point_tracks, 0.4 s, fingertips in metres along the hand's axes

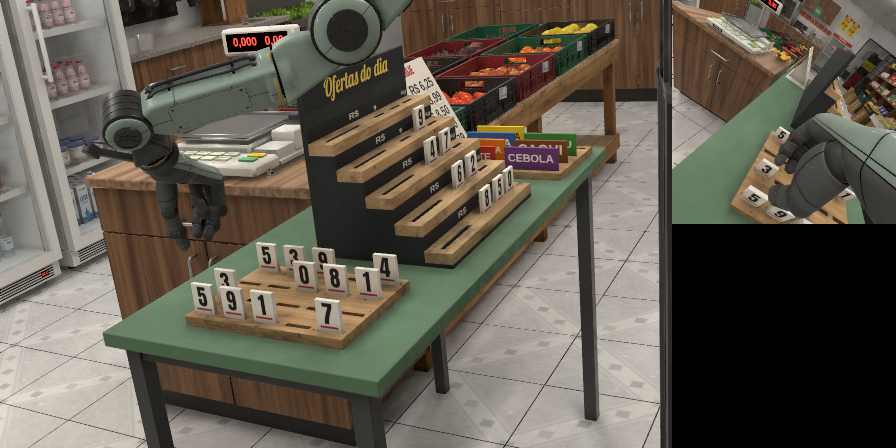R -238 17 1449, 8 93 36, 52 -35 78, 28, tips 19 33 149, 31 80 150, 8 80 150, -13 49 79. Base. Camera 1391, -13 -94 -32
0: (181.8, 164.9, 1.405)
1: (182.8, 238.7, 1.430)
2: (201.3, 228.4, 1.468)
3 thumb: (0.019, 0.033, 0.149)
4 index: (0.031, 0.080, 0.150)
5 middle: (0.008, 0.080, 0.150)
6 ring: (-0.013, 0.049, 0.079)
base: (0.000, 0.000, 0.000)

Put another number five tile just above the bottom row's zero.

0: (185.8, 188.5, 1.418)
1: (186.6, 261.3, 1.443)
2: (205.0, 250.4, 1.480)
